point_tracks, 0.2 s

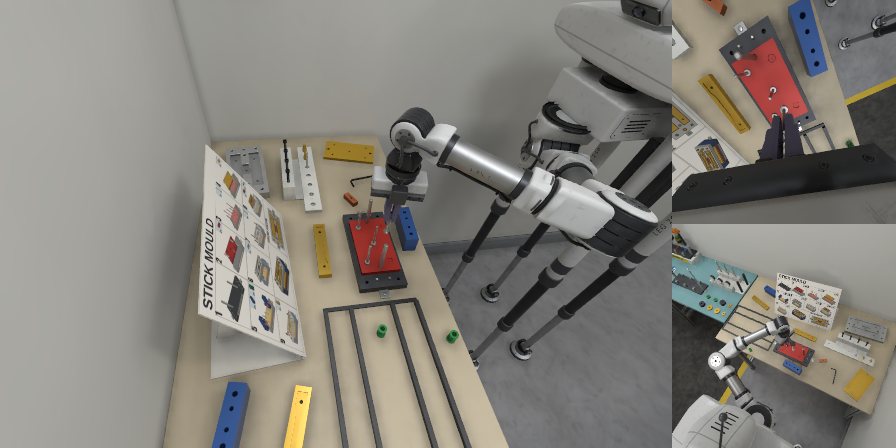R 125 -20 757, -6 67 74, 99 11 -3, 5. Base. Camera 1564, 5 -67 -74
0: (399.7, 174.1, 0.668)
1: (383.8, 213.9, 0.757)
2: (394.4, 215.1, 0.757)
base: (0.000, 0.000, 0.000)

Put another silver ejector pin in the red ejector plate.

0: (407.7, 194.8, 0.673)
1: (392.2, 232.1, 0.762)
2: (400.8, 233.1, 0.762)
